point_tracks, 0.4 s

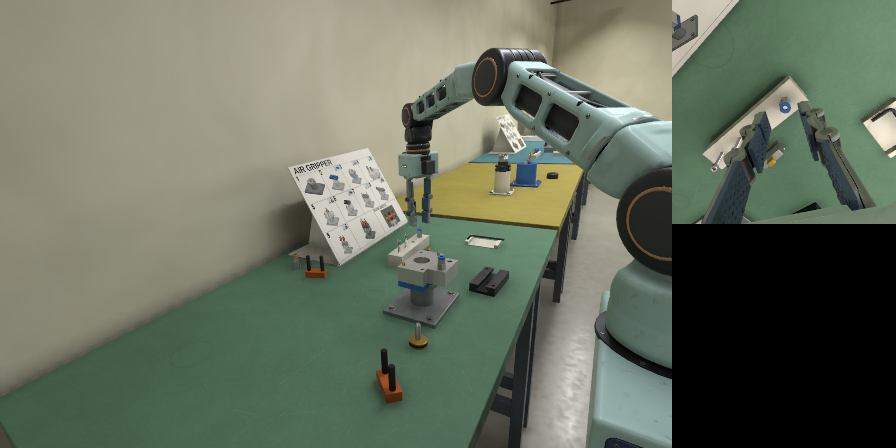R 239 -20 1036, 8 96 28, 88 -20 43, 36. Base. Camera 400, -8 -95 -30
0: (417.6, 174.4, 1.002)
1: (410.5, 218.0, 1.024)
2: (425.9, 214.2, 1.048)
base: (0.000, 0.000, 0.000)

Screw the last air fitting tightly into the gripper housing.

0: (417.4, 175.7, 1.002)
1: (410.1, 219.1, 1.025)
2: (425.4, 215.1, 1.050)
